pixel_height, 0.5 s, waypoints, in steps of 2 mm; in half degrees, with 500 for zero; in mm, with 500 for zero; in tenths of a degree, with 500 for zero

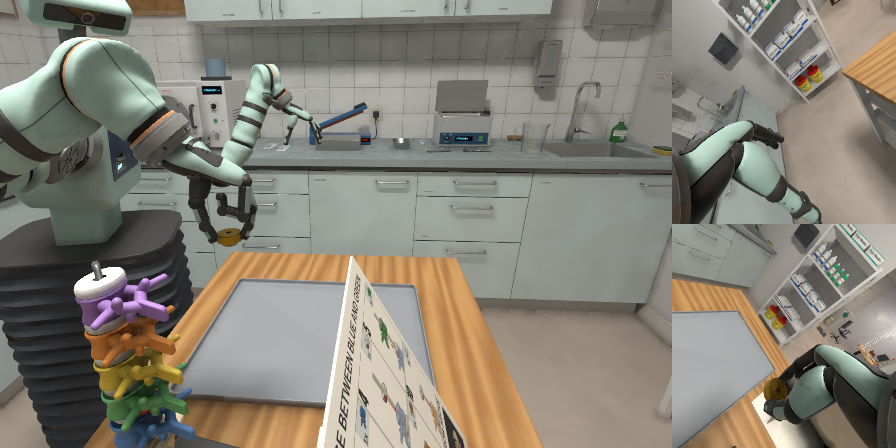R -132 183 431, 1 100 0, 98 -1 17, 14, tips 12 20 104, 13 57 105, 5 38 53. L -101 196 1156, 0 100 0, -98 0 -19, 81, tips 13 10 103, 18 -89 104, 3 -90 105. Base. Camera 1305, 0 37 93, 100 1 0

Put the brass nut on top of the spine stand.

R112195603500492501486t503513497i502488496m500500500 B500500500
